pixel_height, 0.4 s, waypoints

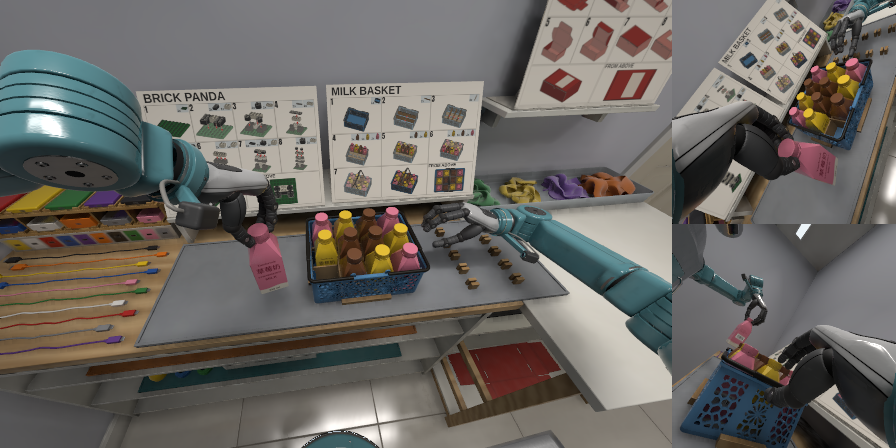R 228 380 359, -83 55 -10, -56 -82 14, 44, tips 15 17 124, 21 76 126, 4 76 125. L -125 256 248, 0 100 0, -39 0 -92, 22, tips 14 -28 124, 23 -66 126, 4 -64 125. Camera 514, 0 69 72, 100 0 0

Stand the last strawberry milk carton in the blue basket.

R433234135500500500499t500500500i500500500m500500500 L263225268500502500486t506471489i497521493m500509496
